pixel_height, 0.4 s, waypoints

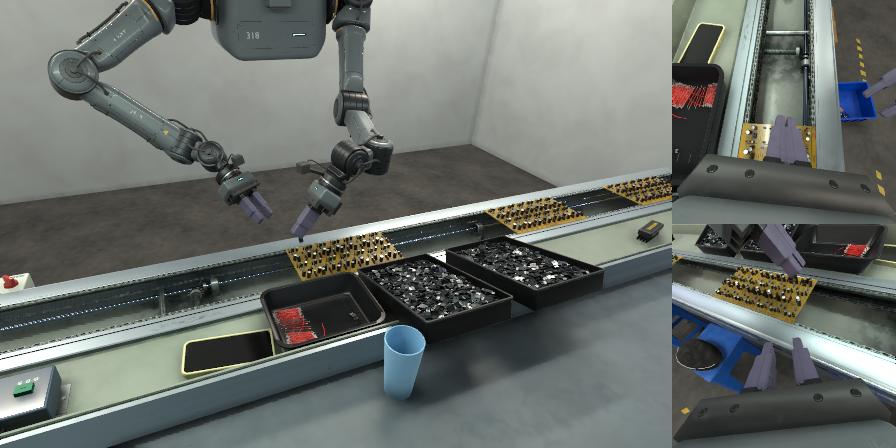R -179 531 951, 67 60 -43, -55 1 -84, 26. L -76 509 839, -56 77 -30, -29 16 94, 2. Base. Camera 595, 1 50 86, 100 -2 0

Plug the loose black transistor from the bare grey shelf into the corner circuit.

R282208054485493503500 L299230083525491522501 B500500500
